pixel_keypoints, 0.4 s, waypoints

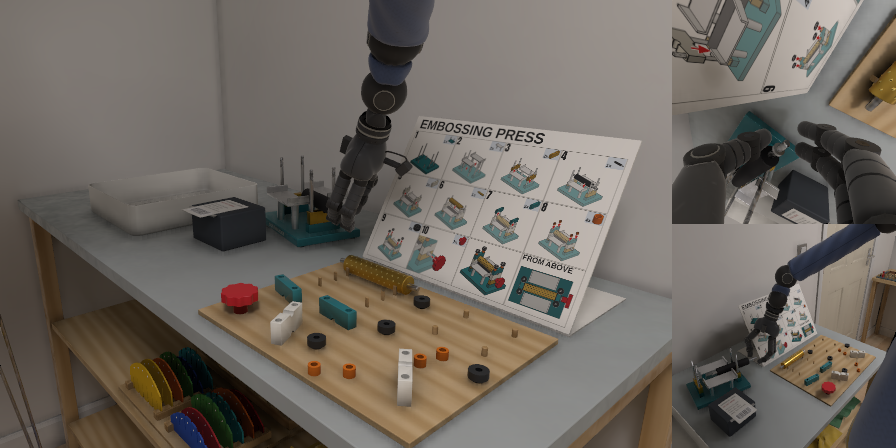R 27 -22 1102, -20 76 62, -46 49 -74, 32, tips 0 -28 176, 15 27 178, -15 26 178. Base. Camera 389, 0 -96 -29

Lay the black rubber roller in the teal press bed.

R527406500517475496508489505t500507500i500494500m500492500 B500500500
